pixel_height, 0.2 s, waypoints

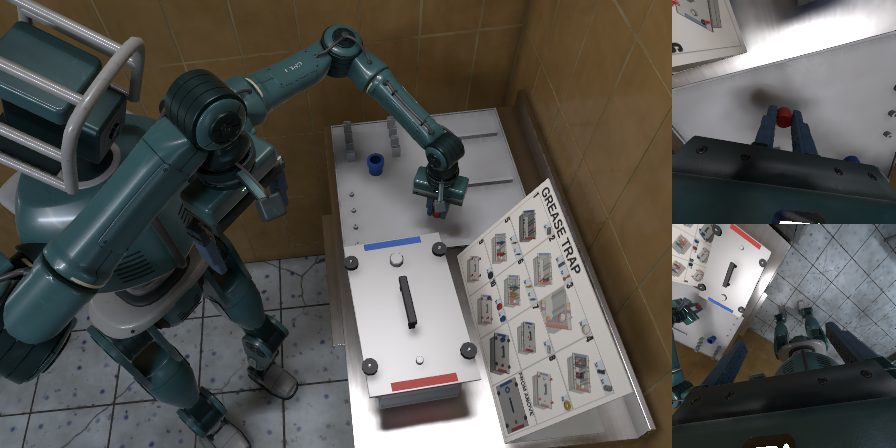R -152 582 392, 0 100 0, -59 0 -80, 110. L 158 1071 752, 0 100 0, -93 0 37, 21. Base. Camera 1144, -6 83 56, 100 7 0

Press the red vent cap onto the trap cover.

R249229561 L446208153500500500479 B500500500
